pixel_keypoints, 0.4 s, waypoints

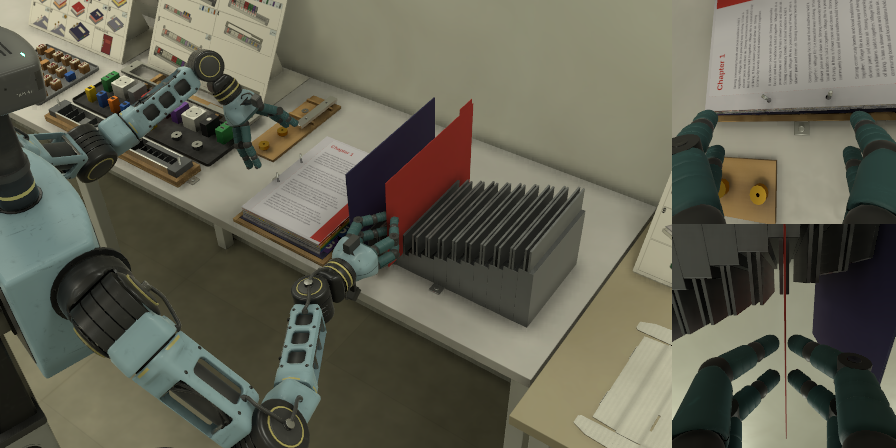R 95 7 1570, 61 -56 56, -79 -37 49, 6, tips 18 -12 131, 19 11 131, -19 11 131, -19 -12 131. L -144 -180 1875, 58 69 43, -58 72 -38, 112, tips 19 66 131, 19 -66 131, -19 -66 131, -19 66 131. Base. Camera 1211, -7 -74 -67

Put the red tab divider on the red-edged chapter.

R513559501556505502547499500t500505500i500496501m500496501r500505500 L400316500416408500452347500m500500500 B500500500
